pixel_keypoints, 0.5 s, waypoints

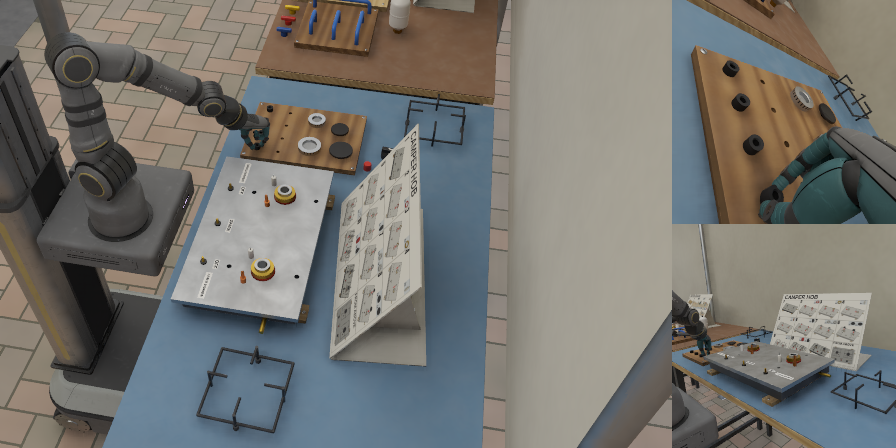R -197 -198 1770, -3 65 76, 90 -31 30, 4, tips 13 28 104, 13 51 105, 6 37 53. Base. Camera 1229, 3 -65 -76

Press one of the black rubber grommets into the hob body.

R417317493417375494423372493t500509498i501493498m500500500
